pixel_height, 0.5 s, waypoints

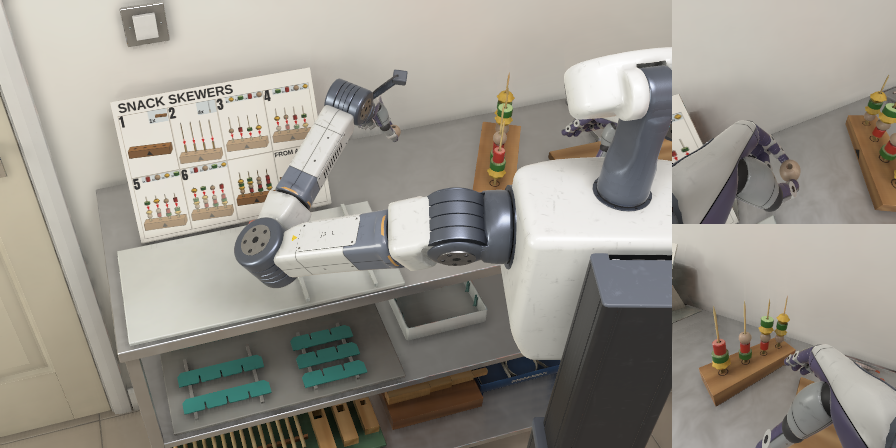R 497 1108 1365, -48 88 -2, -30 -14 94, 96, tips 15 -12 123, 21 106 124, 4 106 125, -13 107 122, -28 104 102. L 100 1064 1383, 49 87 9, 19 0 -98, 11, tips 15 -29 124, 15 -66 125, 7 -44 67, -10 -41 60, -21 -40 54. Base. Camera 1261, -1 69 72, 100 1 0

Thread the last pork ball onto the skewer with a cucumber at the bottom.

R581149153500500500500 L433105231501525499489t501495499i501505499m500500500r500500501l500500500 B500500500
